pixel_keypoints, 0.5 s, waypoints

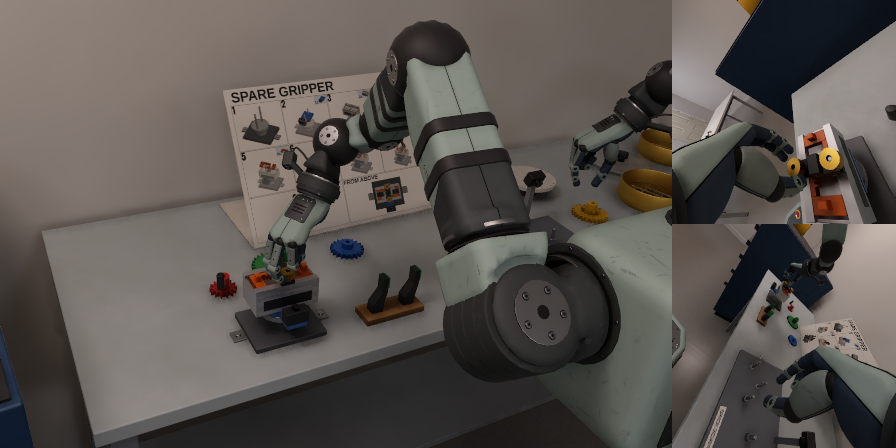R 434 -75 1174, -5 86 51, -100 -3 -6, 10, tips 12 23 104, 12 56 105, 5 37 62, -8 34 55. L -73 66 1010, -6 86 51, 55 -40 73, 28, tips 13 -19 104, 20 -60 105, 6 -59 106, -9 -34 55. Base. Camera 1520, 6 -86 -51

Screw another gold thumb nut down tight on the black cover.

R765337500756434500739434499t500500500i500500500m500500500r500500500 L453461500458554500445577500t500500500i500500500m500500500r500500500 B500500500
